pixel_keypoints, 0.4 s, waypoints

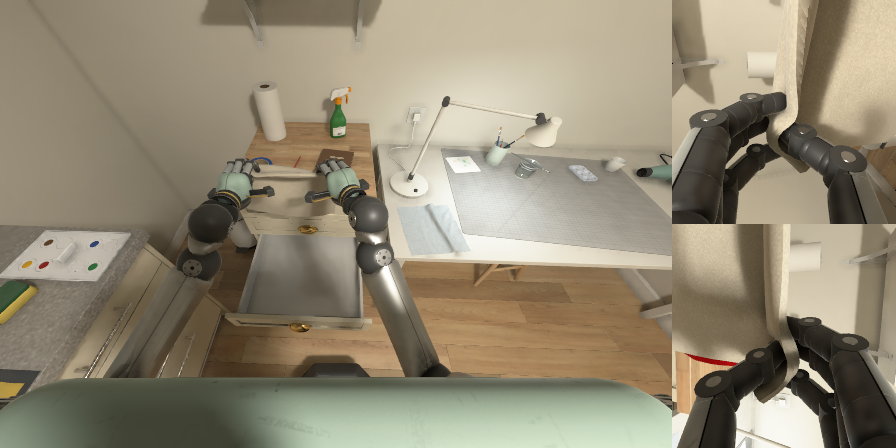R -22 -143 612, -37 -55 75, -10 -78 -62, 1, tips 0 -6 144, 23 3 146, 0 12 149, -23 -7 142. L -238 -140 615, 0 -60 80, 0 80 60, 4, tips 0 2 143, 23 -6 144, 0 -20 147, -23 -3 143. Base. Head 0 52. Camera 1502, 0 -61 -79

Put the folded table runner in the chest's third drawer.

R509449498491423494491417502t500518490i500492495m500481492r500498499 L396455500413427496412418504t500484490i500504498m500514496r500503499 B500526500 E499500
